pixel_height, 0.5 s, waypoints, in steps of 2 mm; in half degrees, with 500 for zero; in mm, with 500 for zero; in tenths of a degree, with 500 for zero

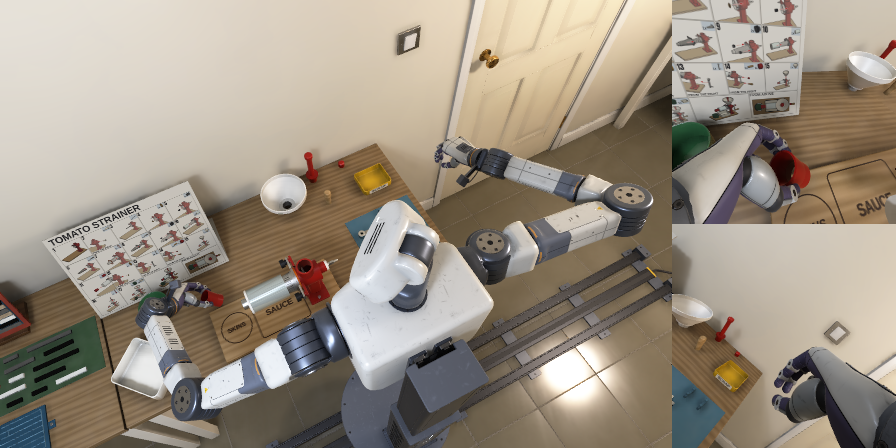R 251 1146 887, -23 93 30, -56 -38 73, 8, tips 15 35 125, 23 59 125, 6 59 125, -10 40 66, -22 39 60. L -522 1356 536, 66 75 8, 46 -31 -83, 39, tips 15 -18 124, 24 -72 125, 7 -73 125, -10 -43 56, -22 -42 51. Base. Camera 2270, -6 86 51, 100 7 0

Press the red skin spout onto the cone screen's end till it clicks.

R441160562500500500501i501500500m500500500r500500500l500500500 L214310472492462430485t502476495i499511498m500511497r500500500l500500500 B500500500
